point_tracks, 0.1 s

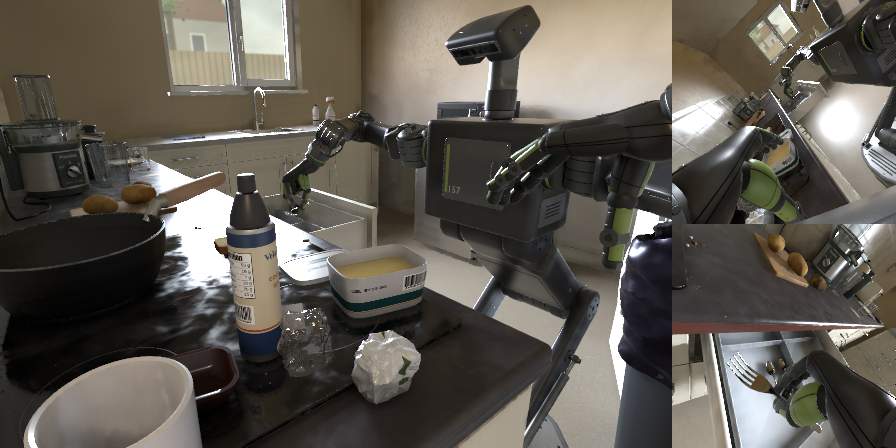R -107 -52 1130, 6 95 30, -97 -1 23, 2, tips 15 37 124, 23 54 125, 6 55 125, -11 42 56, -22 42 51. L 225 -2 400, -17 83 53, 47 54 -69, 96, tips 15 12 123, 21 -106 124, 4 -107 125, -13 -107 122, -28 -104 103. Camera 445, -2 -95 -31
0: (293.6, 163.2, 1.094)
1: (301.2, 204.9, 1.128)
2: (294.0, 205.0, 1.133)
3: (0.015, 0.037, 0.124)
4: (0.023, 0.054, 0.125)
5: (0.006, 0.055, 0.125)
6: (-0.011, 0.042, 0.056)
7: (-0.022, 0.042, 0.051)
10: (622.0, 104.6, 0.336)
11: (610.9, 255.6, 0.360)
12: (511.6, 193.3, 0.441)
13: (0.015, 0.012, 0.123)
14: (0.021, -0.106, 0.124)
15: (0.004, -0.107, 0.125)
16: (-0.013, -0.107, 0.122)
17: (-0.028, -0.104, 0.103)

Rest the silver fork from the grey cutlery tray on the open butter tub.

0: (293.0, 158.7, 1.086)
1: (300.7, 200.7, 1.121)
2: (293.8, 201.0, 1.123)
3: (0.017, 0.051, 0.120)
4: (0.021, 0.046, 0.122)
5: (0.006, 0.049, 0.122)
6: (-0.010, 0.042, 0.056)
7: (-0.021, 0.041, 0.052)
10: (622.1, 104.6, 0.336)
11: (610.9, 255.7, 0.360)
12: (511.6, 193.3, 0.441)
17: (-0.028, -0.105, 0.102)
